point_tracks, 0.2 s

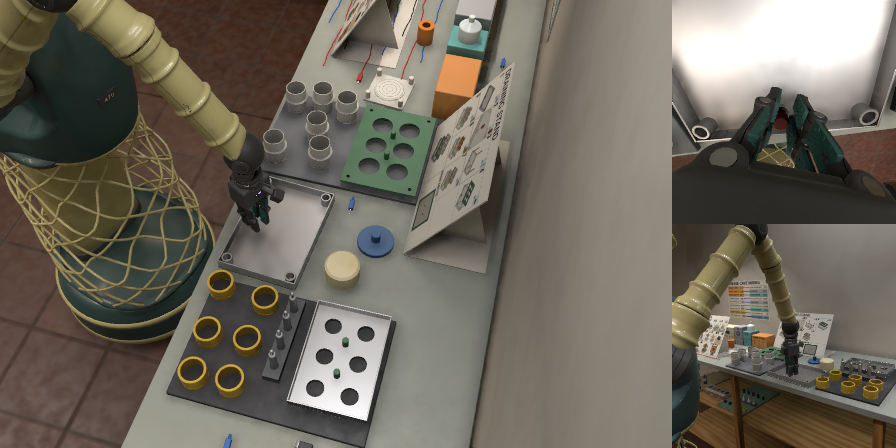R -190 -15 1617, 1 58 82, -67 61 -42, 19. Camera 1354, -1 -58 -82
0: (248.6, 185.0, 1.519)
1: (260.2, 211.8, 1.625)
2: (248.3, 221.7, 1.609)

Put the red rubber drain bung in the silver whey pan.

0: (249.4, 186.4, 1.524)
1: (258.0, 215.5, 1.626)
2: (251.9, 220.6, 1.618)
